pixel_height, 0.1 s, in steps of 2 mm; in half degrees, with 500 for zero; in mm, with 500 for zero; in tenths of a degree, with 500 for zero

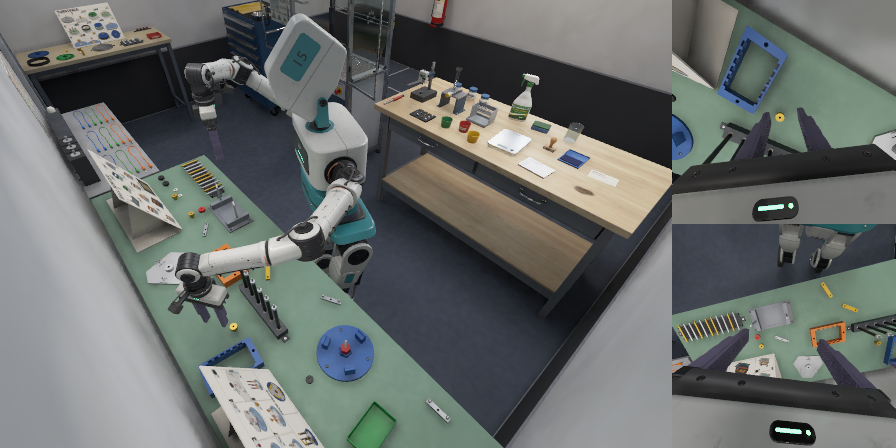R -429 699 1093, 0 100 0, 32 0 -95, 128. L -367 958 541, 0 100 0, -97 0 25, 50. Base. Camera 1935, 0 71 70, 100 0 0

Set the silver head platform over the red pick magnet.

R217145618500500500500 L214319489500500500500 B505500429
